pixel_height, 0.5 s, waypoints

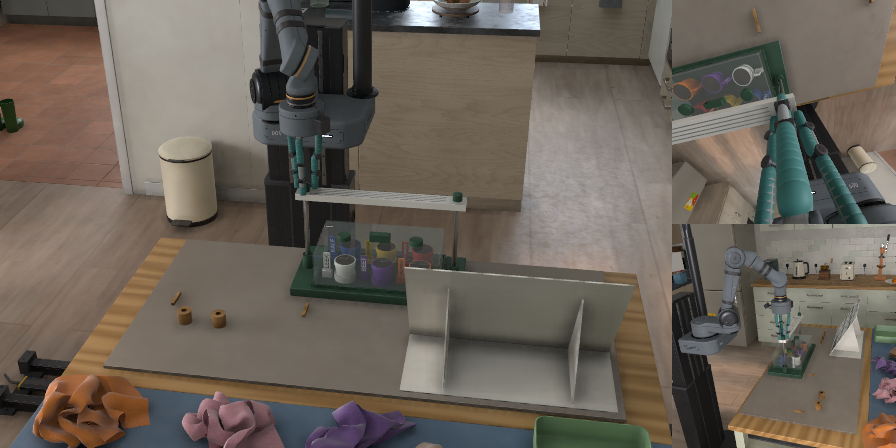R -89 888 1804, 1 100 0, -94 1 -33, 32. Base. Camera 1141, -1 48 88, 100 2 0

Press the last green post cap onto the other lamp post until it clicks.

R304161306500500500543 B500501500
